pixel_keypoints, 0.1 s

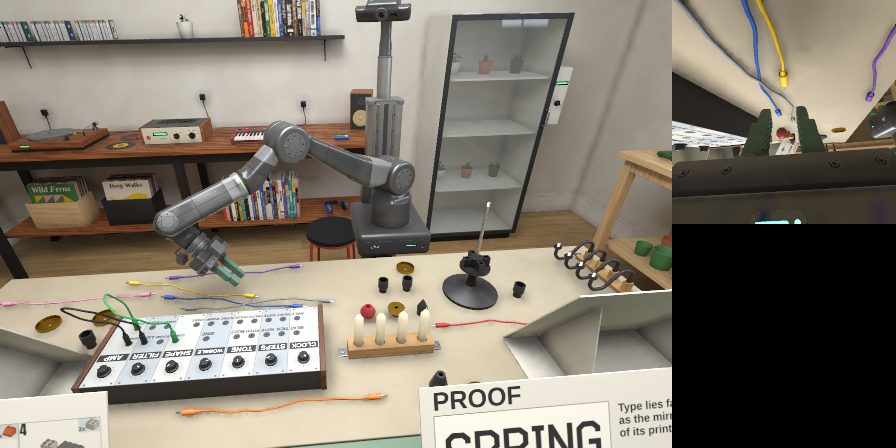R -273 148 964, 71 66 24, 16 -48 86, 26. Base. Camera 668, -2 -87 -49

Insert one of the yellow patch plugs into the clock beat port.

R372547509403593515408581505 B500500500
